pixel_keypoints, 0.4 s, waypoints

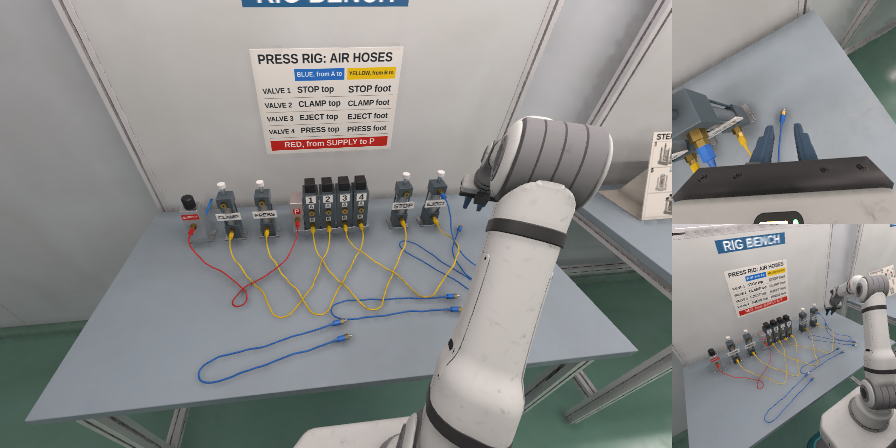R 419 -56 853, 14 44 89, 94 22 -26, 28. Base. Head -6 40. Camera 1431, 0 -77 -64

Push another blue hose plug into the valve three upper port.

R635466578618492568634498565 B500500500 E500500
